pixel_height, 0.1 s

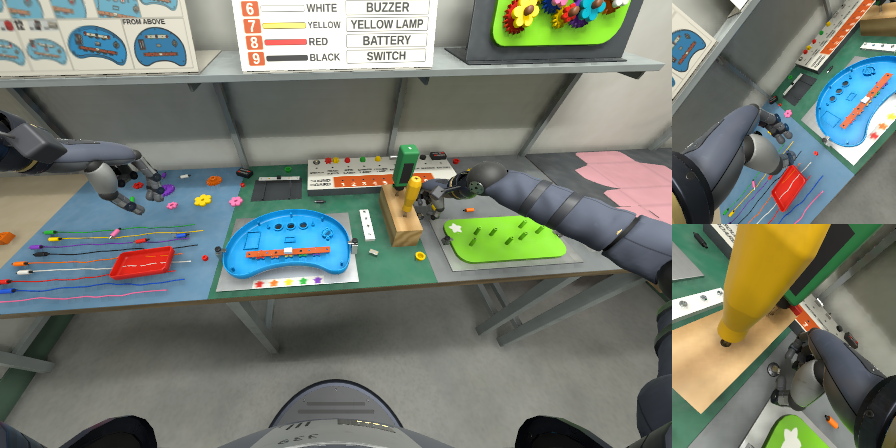R 266 497 490, -1 100 2, -34 -2 94, 17, tips 17 24 107, 17 69 108, 6 44 74, -10 40 66, -21 39 60. L -338 281 300, 0 100 0, -25 0 -97, 19, tips 15 -30 124, 24 -64 126, 7 -63 126, -10 -40 66, -22 -39 60. Base. Head 0 49. Camera 534, 0 75 66, 100 0 0

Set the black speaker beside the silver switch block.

R420212017501499500500t500500500m500500500r500500500l500500500 L128198264500500500501t500501500i500500500m500499500r500500499l500500500 B500500500 E500499
